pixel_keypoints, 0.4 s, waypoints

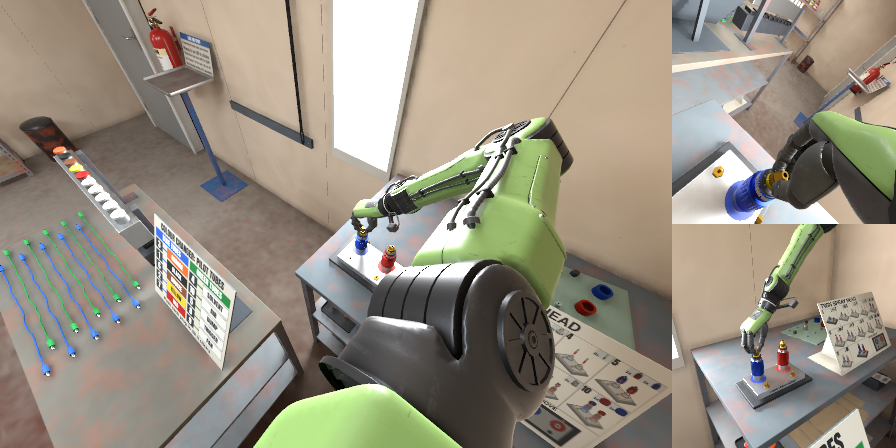R 89 15 847, 2 58 81, -87 -39 30, 7, tips 15 35 124, 23 58 125, 6 58 125, -10 44 56. Base. Head -52 50. Camera 1646, 0 -64 -77

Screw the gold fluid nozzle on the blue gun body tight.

R528469499531508497520501501t500497500i500503500m500504500r500500500 B500500500 E501501
